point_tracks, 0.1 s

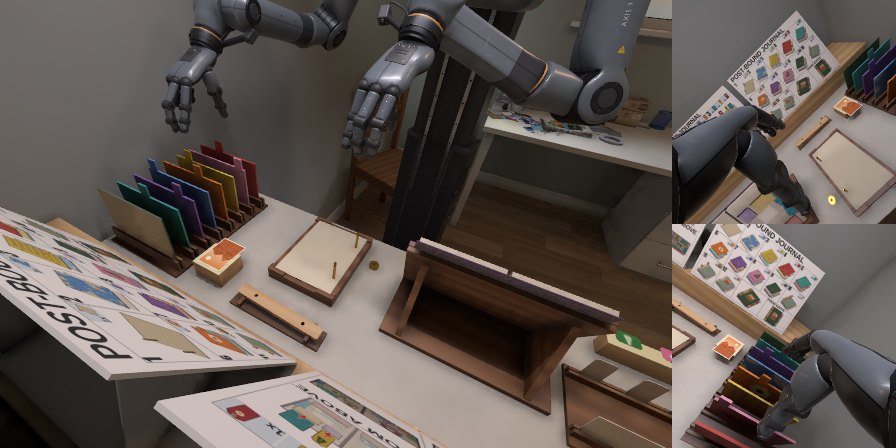R -287 -227 646, -4 82 58, -48 49 -73, 96, tips 17 -13 122, 29 106 123, 6 107 125, -13 40 67. L 63 -150 496, -8 77 63, 61 -47 64, 96, tips 17 13 122, 29 -106 124, 6 -107 125, -18 -107 121. Base. Camera 513, 8 -77 -64
0: (188.1, 53.9, 0.577)
1: (222.0, 111.5, 0.688)
2: (178.8, 124.4, 0.604)
3: (0.017, -0.013, 0.122)
4: (0.029, 0.106, 0.123)
5: (0.006, 0.107, 0.125)
6: (-0.013, 0.040, 0.067)
10: (386.3, 50.0, 0.420)
11: (390.2, 123.5, 0.533)
12: (352.8, 142.9, 0.459)
13: (0.017, 0.013, 0.122)
14: (0.029, -0.106, 0.124)
15: (0.006, -0.107, 0.125)
16: (-0.018, -0.107, 0.121)
base: (0.000, 0.000, 0.000)

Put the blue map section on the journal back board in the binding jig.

0: (165.9, 56.1, 0.544)
1: (203.1, 116.4, 0.657)
2: (155.0, 129.9, 0.571)
10: (386.3, 50.2, 0.420)
11: (390.3, 123.5, 0.533)
12: (352.9, 143.0, 0.459)
